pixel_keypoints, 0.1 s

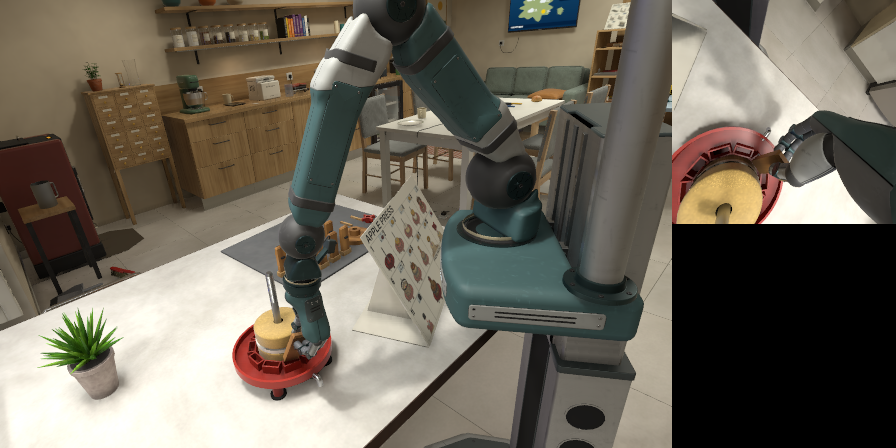R -71 219 775, -40 54 74, 49 81 -33, 10, tips 15 35 124, 23 63 125, 7 58 124. Base. Camera 656, -9 -90 -42

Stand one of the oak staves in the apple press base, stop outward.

R481632504455654505464679502t500497500i500504500m500504500 B500500500
